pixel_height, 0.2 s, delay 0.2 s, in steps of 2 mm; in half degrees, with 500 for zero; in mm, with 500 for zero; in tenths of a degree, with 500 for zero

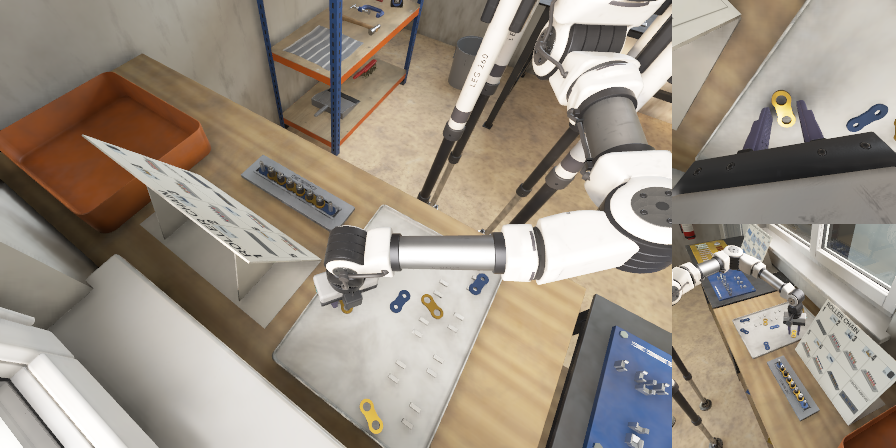R 20 653 205, 0 100 0, 94 0 34, 36. Base. Camera 1473, 0 86 51, 100 0 0

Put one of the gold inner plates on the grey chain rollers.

R343297409500500501464 B500500500
